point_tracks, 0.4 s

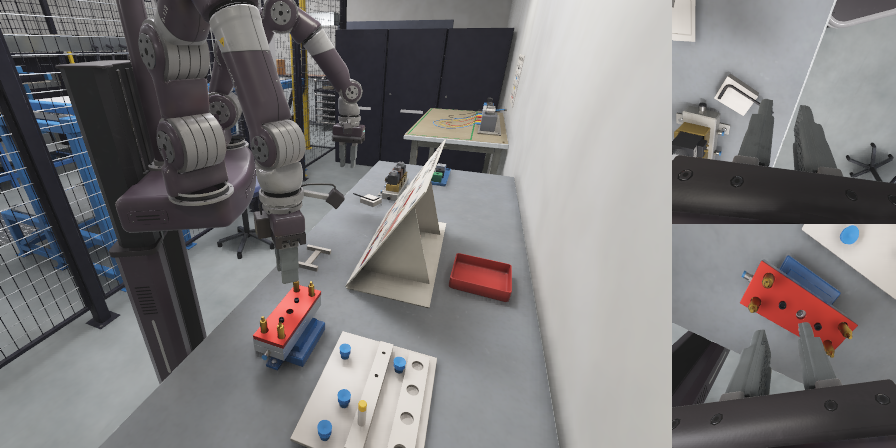R -87 81 607, 0 89 46, 36 43 -83, 30. L 39 -201 1128, -1 89 46, -96 -14 24, 24. Base. Camera 1353, 0 -89 -47
0: (281.7, 207.0, 0.552)
1: (283.0, 261.1, 0.628)
2: (289.7, 276.2, 0.586)
10: (348.1, 125.1, 1.072)
11: (340.6, 161.5, 1.133)
12: (353.3, 162.7, 1.122)
base: (0.000, 0.000, 0.000)

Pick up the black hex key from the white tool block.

0: (291.4, 184.6, 0.597)
1: (284.9, 239.9, 0.665)
2: (305.2, 247.3, 0.641)
10: (354.0, 136.3, 1.119)
11: (347.0, 172.0, 1.168)
12: (358.8, 170.7, 1.180)
